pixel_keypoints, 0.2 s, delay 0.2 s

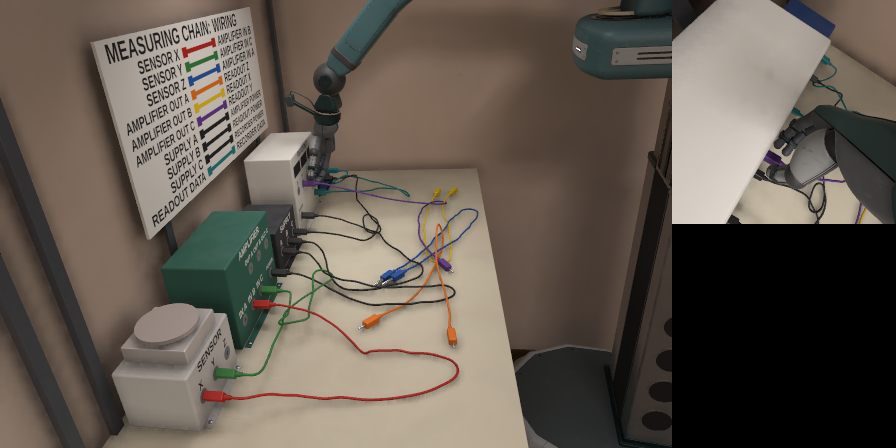R -57 -119 1262, -26 96 -12, 23 18 96, 23, tips 14 27 124, 24 66 125, 6 66 125. Base. Camera 567, -9 -89 -44

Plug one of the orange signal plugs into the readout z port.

R509340471496404466499413473t500498500i500502500m500502500 B500500500
